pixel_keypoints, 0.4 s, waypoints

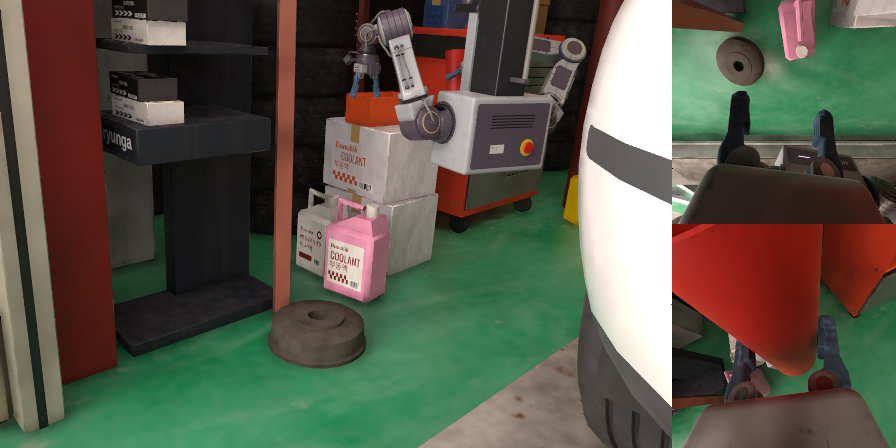R 434 -522 2106, -44 20 88, 88 -10 46, 69. L 92 -409 1860, -6 95 32, 88 -10 47, 72. Base. Camera 923, 6 -95 -32

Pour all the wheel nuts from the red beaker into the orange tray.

R642257502611279503629279500 L531246502 B563418566
